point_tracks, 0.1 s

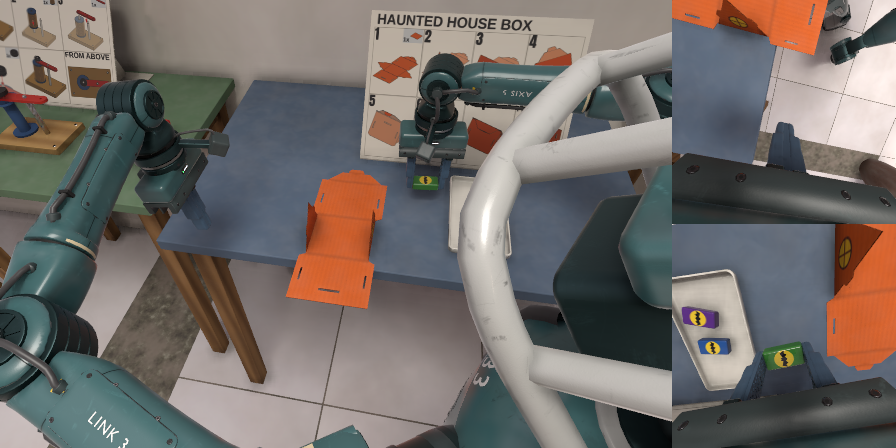R 169 -82 814, 3 67 74, -99 -5 9, 47. L -213 -5 683, 20 68 71, -19 74 -65, 0. Base. Camera 627, -3 -67 -74
0: (433.1, 126.9, 0.725)
1: (442.5, 180.4, 0.811)
2: (406.6, 179.0, 0.817)
10: (164.5, 161.0, 0.598)
11: (198.2, 224.6, 0.677)
12: (203.1, 215.4, 0.690)
base: (0.000, 0.000, 0.000)

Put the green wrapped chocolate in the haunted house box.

0: (407.4, 129.2, 0.708)
1: (417.7, 183.9, 0.794)
2: (385.5, 182.0, 0.801)
10: (164.6, 161.2, 0.598)
11: (198.3, 224.8, 0.677)
12: (203.3, 215.5, 0.690)
